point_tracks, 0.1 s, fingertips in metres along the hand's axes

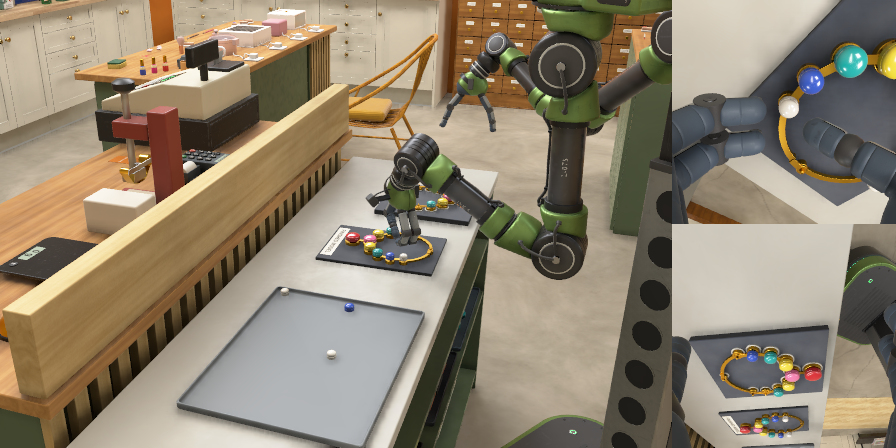R 392 -295 2173, -8 98 17, 95 13 -30, 126, tips 0 -75 146, 12 74 147, -12 74 147. L 145 39 1672, 1 92 40, -35 -37 86, 22, tips 0 20 130, 12 -19 131, -12 -19 130. Base. Camera 1608, 0 -91 -41
0: (471.7, 82.5, 2.153)
1: (442.7, 121.4, 2.195)
2: (491.9, 125.8, 2.152)
3 thumb: (0.000, -0.075, 0.146)
4 index: (0.012, 0.074, 0.147)
5 middle: (-0.012, 0.074, 0.147)
10: (399.9, 190.9, 1.624)
11: (394.8, 236.6, 1.690)
12: (402.7, 243.7, 1.654)
13 thumb: (0.000, 0.020, 0.130)
14 index: (0.012, -0.019, 0.131)
15 middle: (-0.012, -0.019, 0.130)
base: (0.000, 0.000, 0.000)

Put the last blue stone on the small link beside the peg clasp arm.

0: (471.6, 82.5, 2.154)
1: (442.7, 121.4, 2.195)
2: (491.9, 125.8, 2.152)
10: (386.4, 202.2, 1.578)
11: (380.5, 249.2, 1.642)
12: (390.7, 256.2, 1.608)
